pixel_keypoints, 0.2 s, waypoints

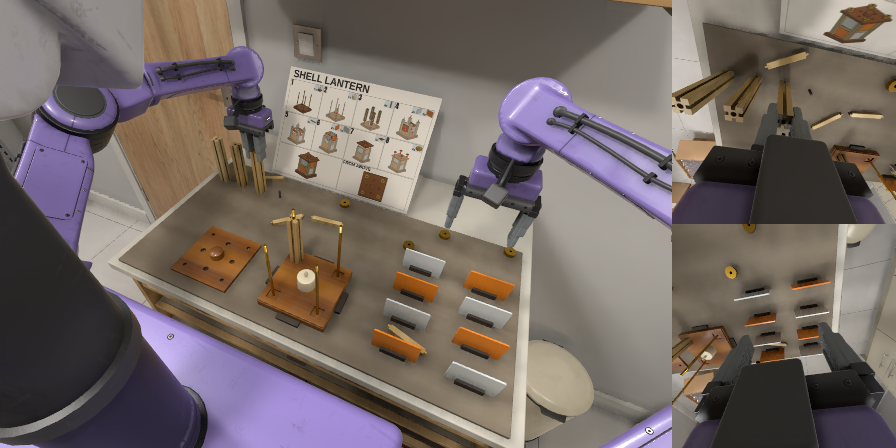R 250 6 581, -3 70 71, 92 30 -26, 94. L -204 -179 858, -4 70 71, 91 31 -26, 21. Base. Camera 626, 3 -70 -71

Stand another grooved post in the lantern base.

R670418500610488500677519499 L412319485421388490415385483 B500500500
